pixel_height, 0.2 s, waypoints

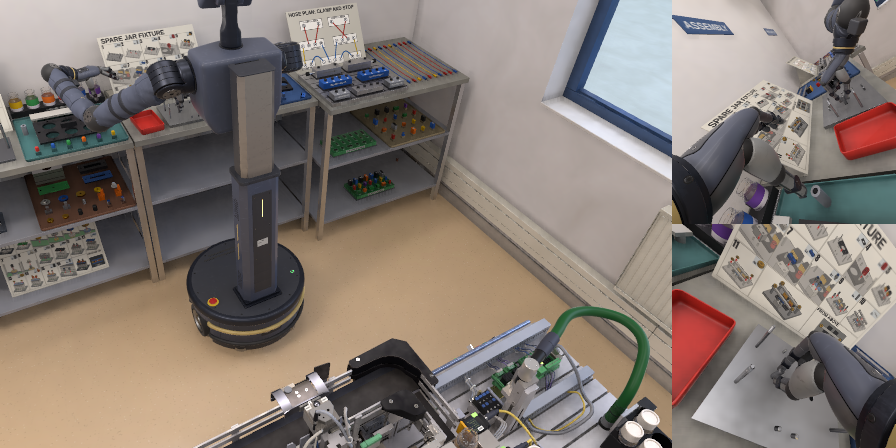R -580 1205 2106, -7 100 3, -52 -7 85, 0, tips 15 36 124, 16 54 126, 7 45 63, -10 43 56, -22 42 51. L -852 1104 2038, 33 86 38, -56 50 -66, 96, tips 15 12 123, 21 -106 124, 4 -106 125, -13 -107 122, -28 -104 102. Base. Camera 1247, 5 65 76, 100 -8 0

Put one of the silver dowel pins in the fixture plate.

R179107035498500498501t503521491i504477489m500500500r500500501l501499501 L105087143 B500500500
